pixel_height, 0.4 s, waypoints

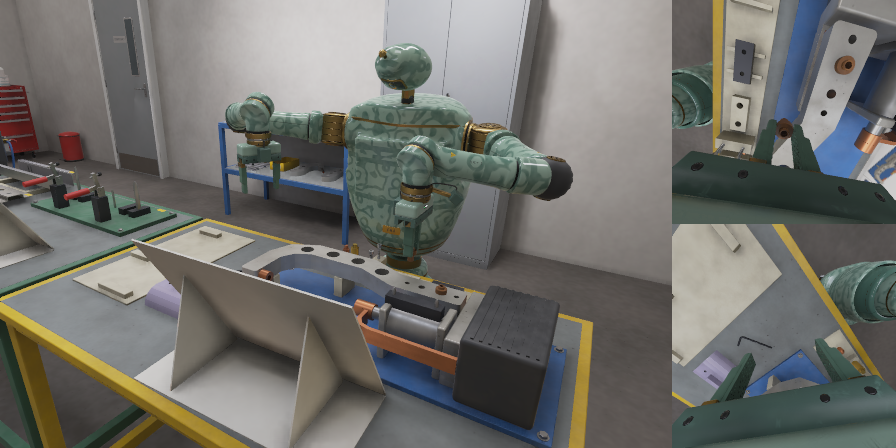R -206 339 1164, 0 100 0, 84 0 54, 84. L 177 400 890, 0 100 1, -52 1 -86, 22. Base. Camera 545, 1 36 93, 100 -2 0

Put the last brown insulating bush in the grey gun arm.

R260186206 L421266138498500500478 B500501500
